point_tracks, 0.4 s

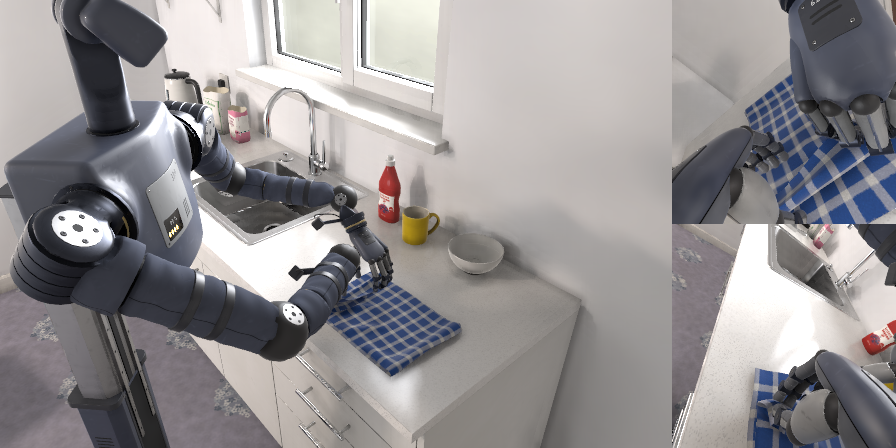R -18 194 1292, 3 85 52, -23 -50 83, 0, tips 16 42 122, 21 57 124, 5 58 124, -12 54 122, -27 56 109. L 83 147 1360, 5 87 50, -63 -36 69, 59, tips 15 -9 124, 21 -84 125, 4 -84 125, -13 -84 122, -28 -86 109. Camera 1789, -3 -85 -52
0: (325.9, 261.8, 1.230)
1: (328.6, 303.7, 1.284)
2: (326.8, 298.6, 1.301)
3: (0.016, 0.042, 0.122)
4: (0.021, 0.057, 0.124)
5: (0.005, 0.058, 0.124)
6: (-0.012, 0.054, 0.122)
7: (-0.027, 0.056, 0.109)
10: (365.7, 240.1, 1.300)
11: (356.8, 272.6, 1.388)
12: (377.1, 285.8, 1.333)
13: (0.015, -0.009, 0.124)
14: (0.021, -0.084, 0.125)
15: (0.004, -0.084, 0.125)
16: (-0.013, -0.084, 0.122)
17: (-0.028, -0.086, 0.109)

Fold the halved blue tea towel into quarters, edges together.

0: (329.3, 255.6, 1.212)
1: (332.0, 298.4, 1.266)
2: (330.1, 293.2, 1.283)
3: (0.016, 0.045, 0.121)
4: (0.021, 0.055, 0.124)
5: (0.005, 0.057, 0.124)
10: (365.5, 240.1, 1.300)
11: (356.8, 272.7, 1.388)
12: (377.0, 285.8, 1.333)
13: (0.015, -0.010, 0.124)
